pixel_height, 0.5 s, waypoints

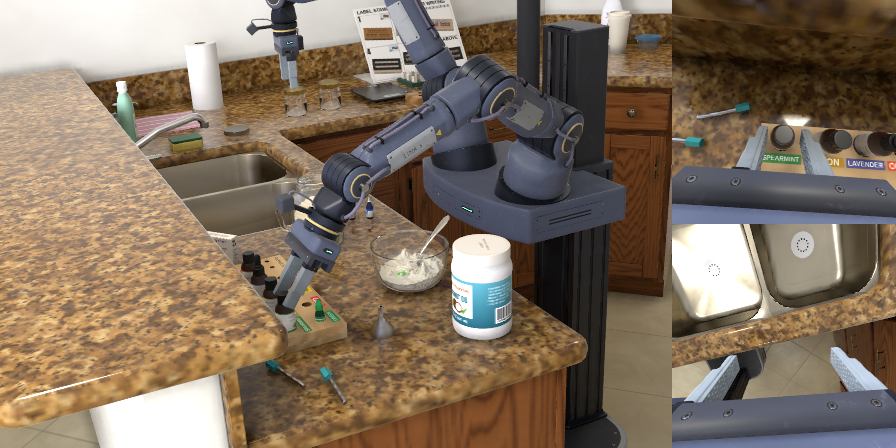R -162 492 2340, 0 100 0, -24 0 97, 110. L -130 642 1318, -52 82 -21, -39 -1 92, 38. Base. Camera 732, -3 37 93, 100 7 0

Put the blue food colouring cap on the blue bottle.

R279101205496469510460 L333249147507494484500 B500500500
